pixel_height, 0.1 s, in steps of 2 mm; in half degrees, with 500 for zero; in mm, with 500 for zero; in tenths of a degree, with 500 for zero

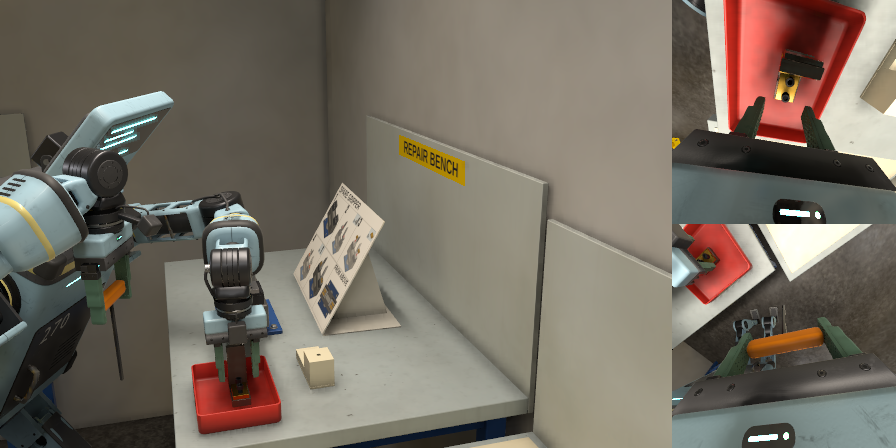R -357 404 983, 0 100 1, -9 1 -100, 89. L -195 614 1148, 0 100 0, 97 0 25, 52. Base. Camera 1546, -1 28 96, 100 2 0

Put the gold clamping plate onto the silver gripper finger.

R111302571500500500490 L238382455500499500500
